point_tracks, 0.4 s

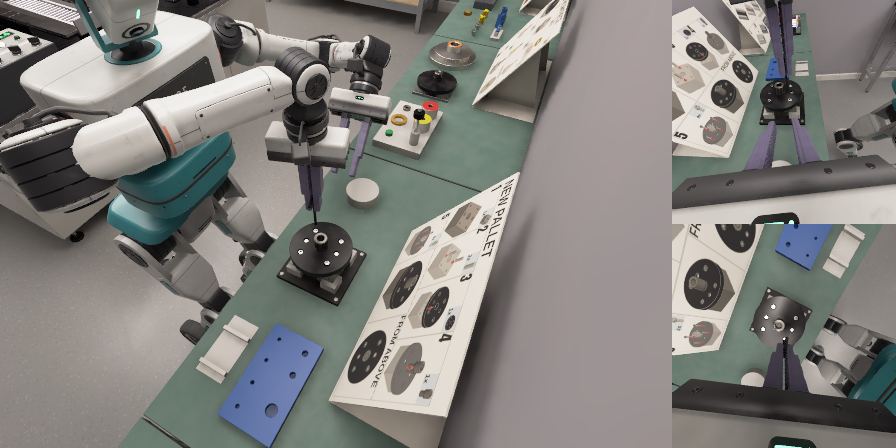R -43 -41 691, 1 62 79, -98 -13 12, 4. L 18 -120 788, -25 97 3, -95 -25 20, 30. Base. Camera 695, -1 -61 -79
0: (308.3, 153.8, 0.596)
1: (319.0, 202.4, 0.689)
2: (306.6, 200.9, 0.692)
10: (356.6, 115.0, 0.785)
11: (332.4, 165.9, 0.793)
12: (353.9, 170.8, 0.783)
base: (0.000, 0.000, 0.000)

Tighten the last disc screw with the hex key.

0: (318.4, 174.4, 0.546)
1: (327.2, 223.0, 0.640)
2: (316.1, 222.5, 0.641)
10: (356.8, 115.2, 0.785)
11: (332.6, 166.2, 0.793)
12: (354.1, 171.0, 0.783)
